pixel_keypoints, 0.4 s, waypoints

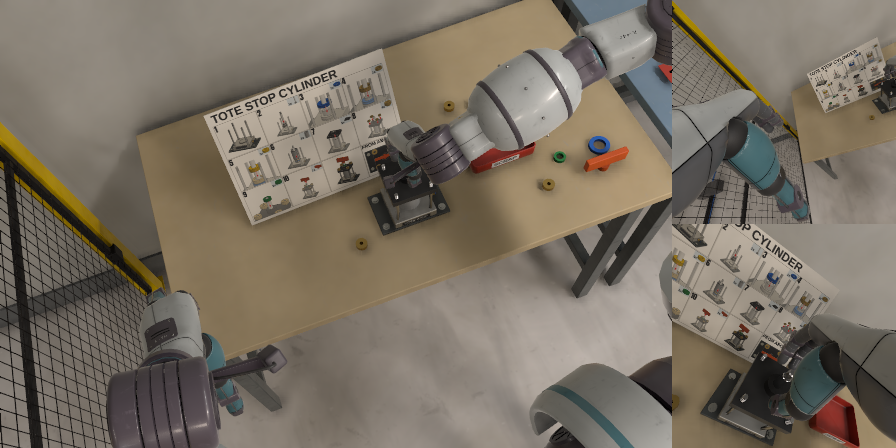R 152 -123 1368, 11 41 90, -32 -85 42, 52, tips 21 22 153, 34 94 155, 9 94 154. L -160 163 791, 12 45 89, 52 73 -44, 119, tips 21 14 152, 30 -130 154, 6 -130 154. Base. Camera 1350, -12 -45 -89

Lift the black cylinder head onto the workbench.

R569377514575439514564403512t500500500i500499500m500500500 L338648500 B500500500
